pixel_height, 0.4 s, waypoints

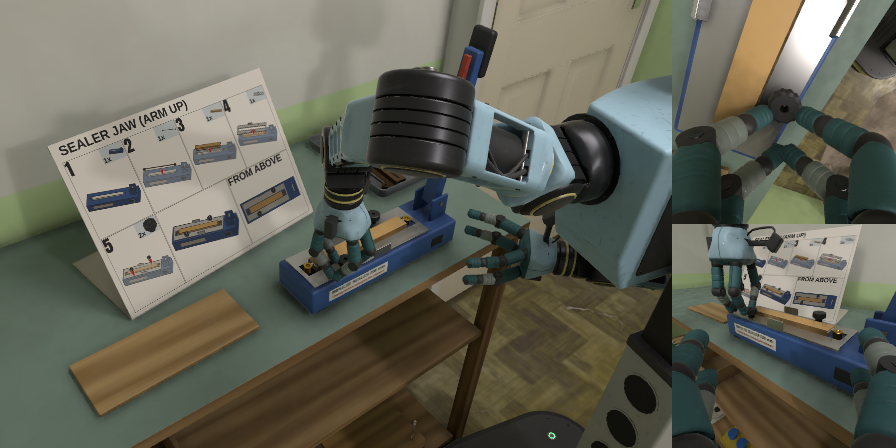R 259 665 802, -98 2 18, 18 -1 98, 112, tips 19 -66 131, 19 66 131, -19 66 131, -19 -66 131. L 32 674 751, 0 100 -1, 90 0 -44, 15, tips 18 16 129, 19 -16 130, -19 -5 131, -19 5 131. Base. Camera 757, 2 62 79, 100 -4 0

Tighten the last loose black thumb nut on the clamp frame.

R472245093t500500500i500500500m500500500r500500500 L340261089501501500504t500502500i500498500m500498500r500502500 B500500500
